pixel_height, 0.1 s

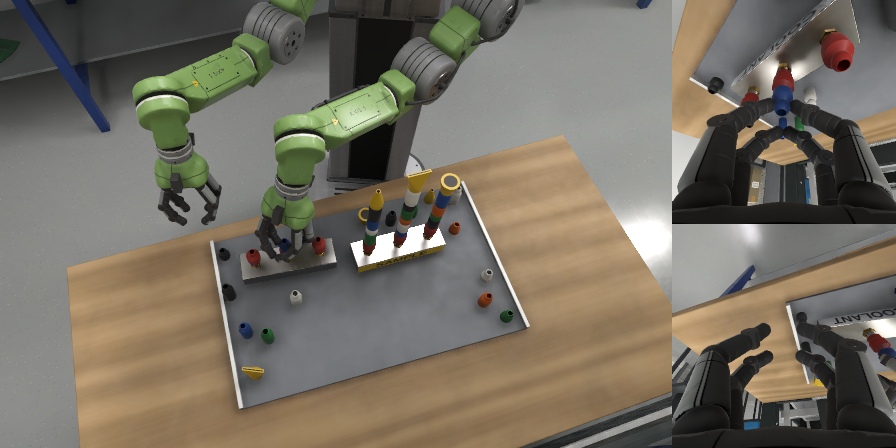R -272 858 453, 1 96 -28, 100 0 3, 28, tips 18 -22 147, 18 22 146, -18 22 146, -18 -22 146. L -98 866 379, -18 92 -34, 89 1 -46, 14, tips 18 13 145, 18 -17 147, -18 -7 146, -18 7 146. Base. Camera 992, 1 89 45, 100 -1 0

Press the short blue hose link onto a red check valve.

R194211134500500500499t500500500i500500500m500500500r500500500 L280248125499500500504t500504500i500497499m500496500r500505500 B500500500
